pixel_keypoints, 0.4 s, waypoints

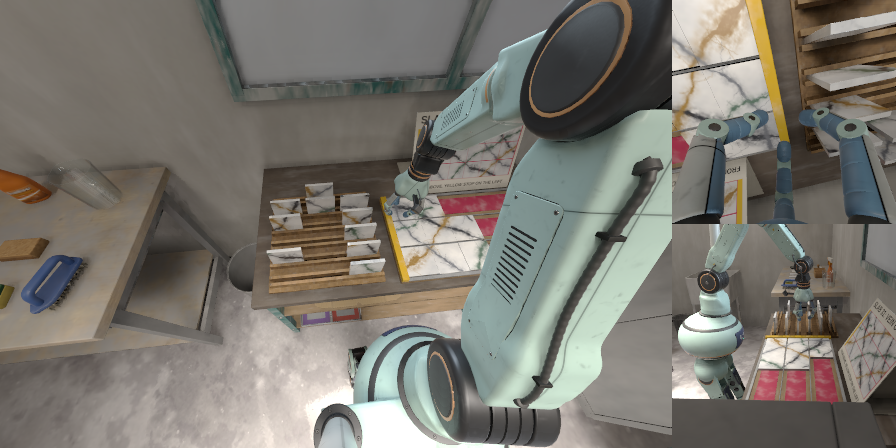R 194 -48 704, -12 55 83, -82 -52 22, 41, tips 0 -29 147, 25 14 146, -24 14 146. Base. Head -6 57. Camera 710, 0 -54 -84

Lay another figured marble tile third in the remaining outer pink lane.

R518431483519484475506462498t500500499i500500500m500500500 B500500500 E501500
